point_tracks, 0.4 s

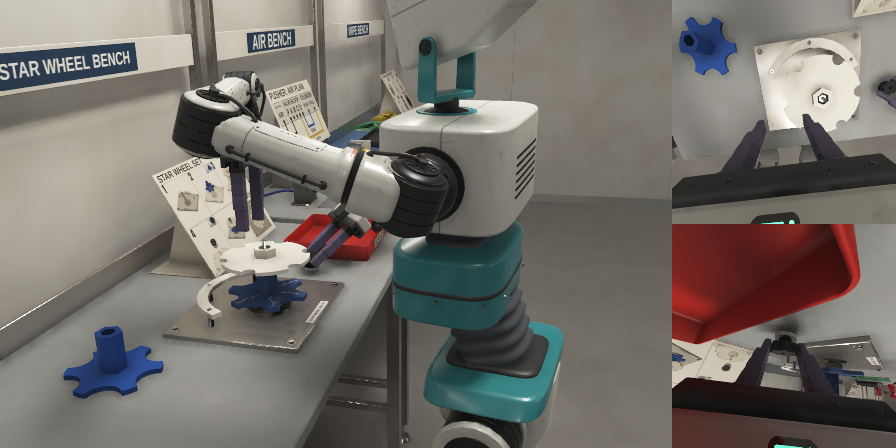R -64 89 1667, -70 69 -17, 46 26 -85, 46. L -170 -9 1294, 3 95 30, 28 -29 91, 66. Base. Camera 629, -3 -95 -31
0: (342.6, 225.3, 1.688)
1: (304.6, 253.8, 1.695)
2: (315.6, 261.6, 1.639)
10: (245.1, 159.4, 1.259)
11: (257.9, 212.6, 1.334)
12: (240.7, 225.0, 1.255)
base: (0.000, 0.000, 0.000)

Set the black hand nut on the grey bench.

0: (342.8, 230.4, 1.692)
1: (306.1, 259.5, 1.689)
2: (313.6, 264.9, 1.651)
10: (245.1, 159.4, 1.259)
11: (257.9, 212.6, 1.333)
12: (240.7, 225.0, 1.255)
